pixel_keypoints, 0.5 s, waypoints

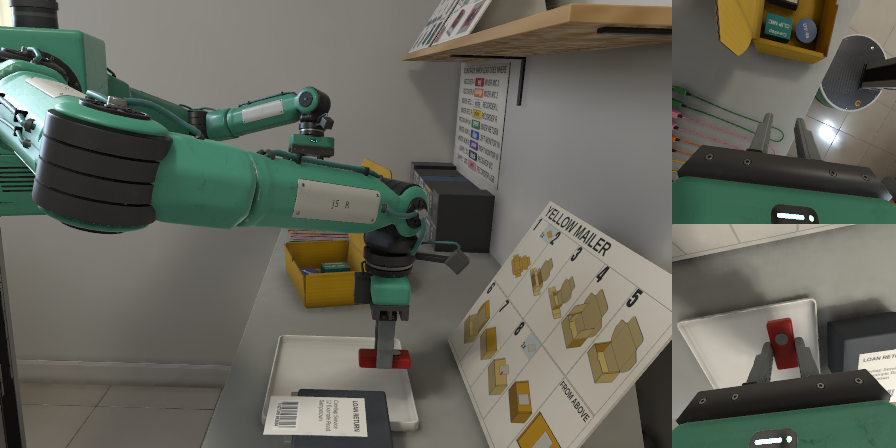R 66 179 791, -4 97 26, 0 26 -97, 31. L -68 -104 1456, -5 100 -2, -96 -5 -28, 30. Base. Camera 457, 3 -97 -25

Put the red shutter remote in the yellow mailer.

R521477688516575671519589691 L475369501 B500500500
